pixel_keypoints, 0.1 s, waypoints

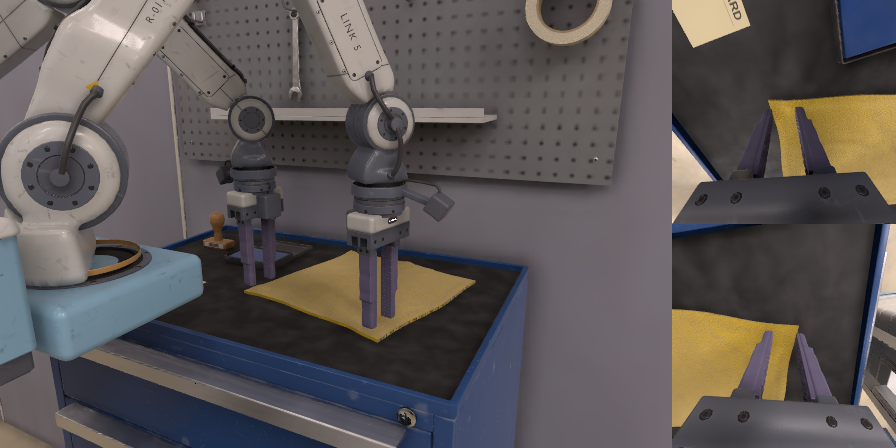R 56 116 662, 2 97 25, -66 20 -73, 30. L -121 80 812, 2 97 26, 65 -21 73, 30. Camera 1272, -2 -97 -25

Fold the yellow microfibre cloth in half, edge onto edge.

R541519508551640508530659508 L420480506436583506413595506
